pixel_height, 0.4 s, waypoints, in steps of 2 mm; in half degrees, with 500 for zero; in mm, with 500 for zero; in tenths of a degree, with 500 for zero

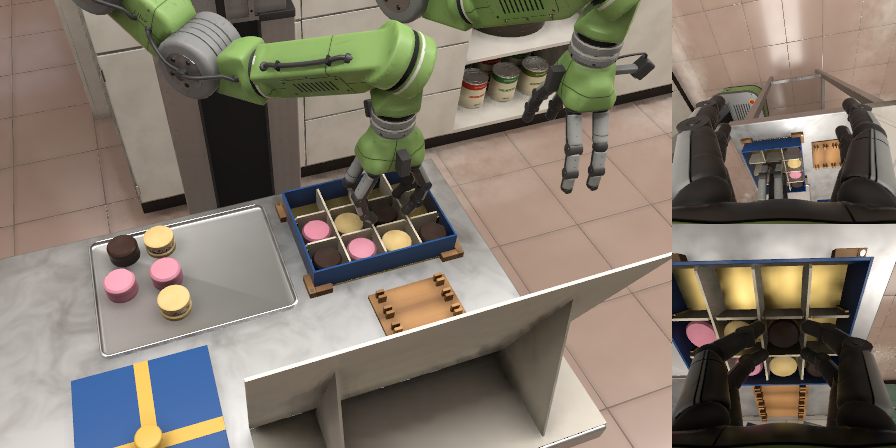R 82 695 664, 0 100 0, 95 0 33, 40, tips 18 -28 147, 18 28 146, -18 28 147, -18 -28 146. L 323 596 684, 0 100 0, 16 0 -99, 126, tips 19 73 147, 18 -74 146, -18 -74 146, -18 74 146. Base. Camera 1630, 1 75 67, 100 -1 0

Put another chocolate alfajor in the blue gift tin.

R378199473500500500501t500500500i500500500m500500500r500500500 Li500500500m500500500r500500500 B500500500
